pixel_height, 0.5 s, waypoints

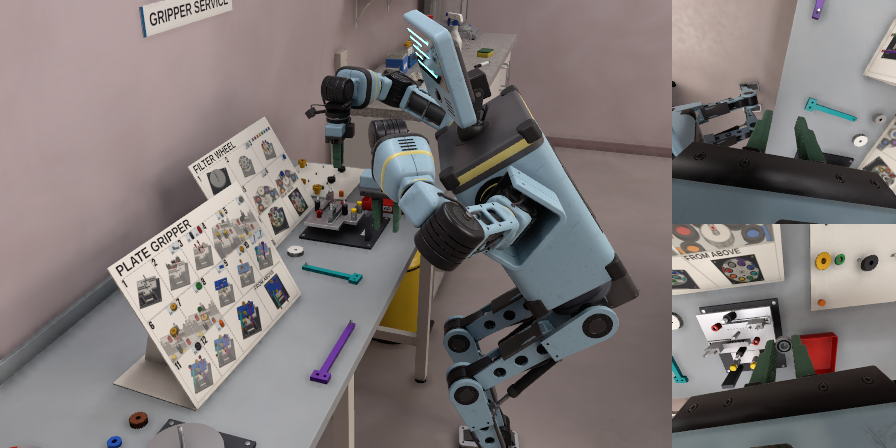R -2 672 1761, 0 100 1, 23 -1 97, 22. L 104 656 1323, 1 100 -1, -94 1 34, 32. Base. Camera 828, -1 44 90, 100 1 0

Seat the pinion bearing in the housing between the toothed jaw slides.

R330184126499513500478 L385224172500500500500 B500500500
